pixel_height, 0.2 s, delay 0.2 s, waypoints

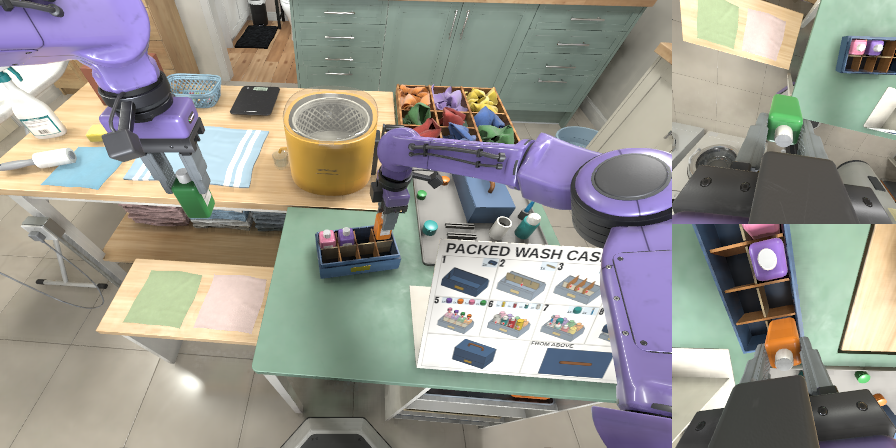R 123 577 469, 0 100 0, -15 0 99, 38. L -223 317 327, 0 100 0, 100 0 0, 38. Base. Head 0 52. Camera 698, 0 79 62, 100 0 0

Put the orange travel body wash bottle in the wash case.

R384220109500501500490 L185181381501499500490 B500500500 E500500
